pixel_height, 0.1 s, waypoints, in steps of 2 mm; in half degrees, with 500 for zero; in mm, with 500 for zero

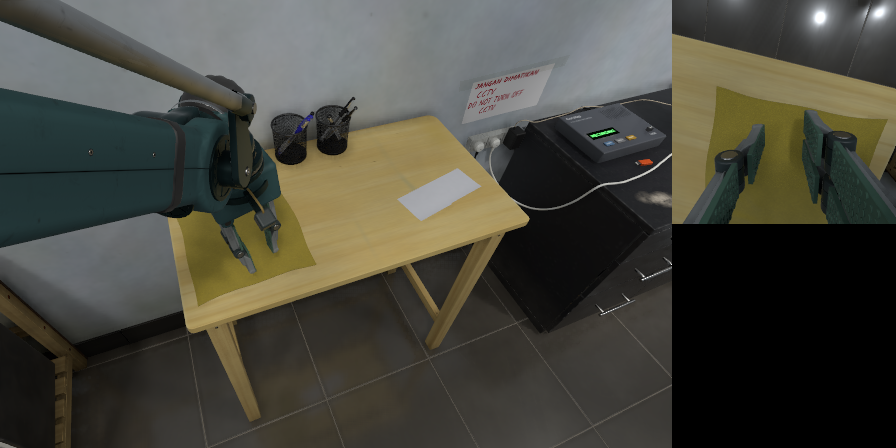R -120 594 441, 6 100 5, -83 7 -56, 43. Camera 1422, 3 76 65, 100 -4 0

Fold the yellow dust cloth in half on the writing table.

R239254414498496501500
